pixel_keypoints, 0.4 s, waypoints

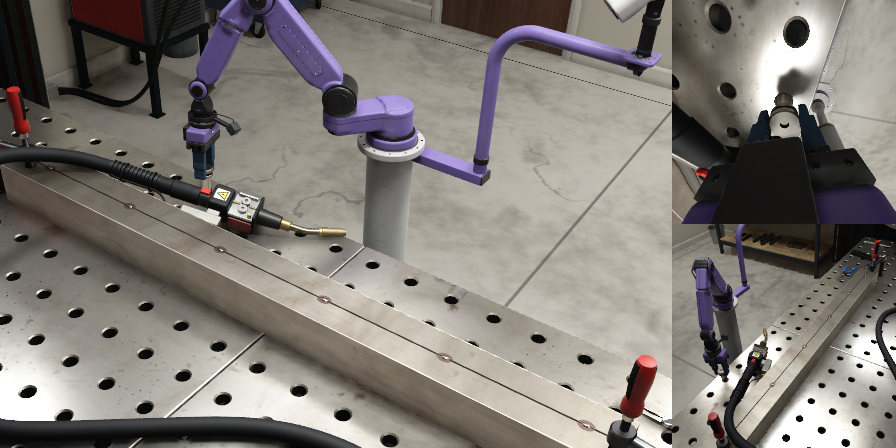R -324 -133 2130, -5 86 50, 26 -47 84, 40. Camera 1186, 2 -82 -58

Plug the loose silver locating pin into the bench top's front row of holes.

R364358495364430502372416497
